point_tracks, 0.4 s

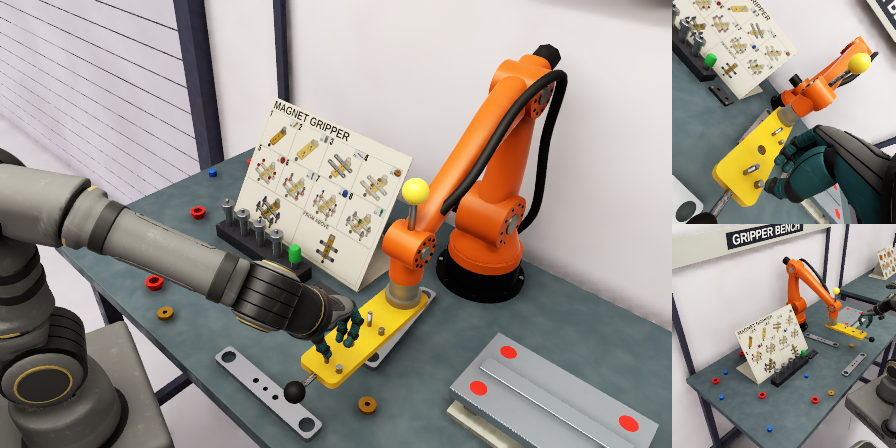R -1 171 754, 6 79 61, 68 -48 56, 18, tips 13 24 105, 18 54 105, 3 55 105. Base. Camera 782, 1 -80 -60
0: (328.6, 282.1, 0.681)
1: (324.7, 351.7, 0.744)
2: (343.1, 335.3, 0.765)
3: (0.013, 0.024, 0.105)
4: (0.018, 0.054, 0.105)
5: (0.003, 0.055, 0.105)
base: (0.000, 0.000, 0.000)

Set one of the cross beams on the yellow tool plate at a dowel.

0: (325.8, 273.0, 0.688)
1: (313.5, 347.5, 0.744)
2: (347.4, 323.1, 0.777)
3: (0.013, 0.008, 0.104)
4: (0.018, 0.071, 0.105)
5: (0.003, 0.071, 0.105)
